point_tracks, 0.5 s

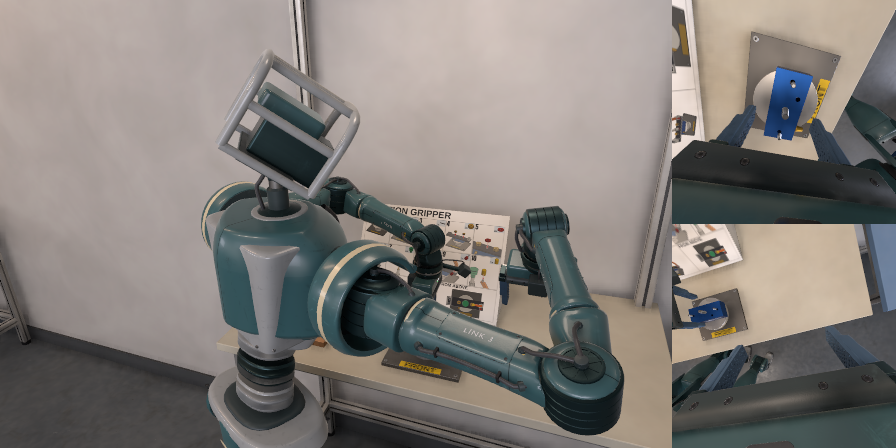R 385 150 972, 23 70 68, 90 12 -42, 110. L 223 227 1255, 6 92 40, -40 38 -83, 76. Base. Camera 1644, -6 -92 -39
0: (540.6, 260.7, 0.891)
1: (502.2, 295.8, 0.999)
2: (575.2, 308.2, 0.945)
10: (426.5, 272.7, 1.208)
11: (420.7, 326.4, 1.215)
12: (430.6, 305.5, 1.295)
base: (0.000, 0.000, 0.000)

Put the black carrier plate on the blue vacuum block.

10: (394.0, 249.2, 1.274)
11: (393.4, 300.2, 1.288)
12: (397.6, 277.7, 1.373)
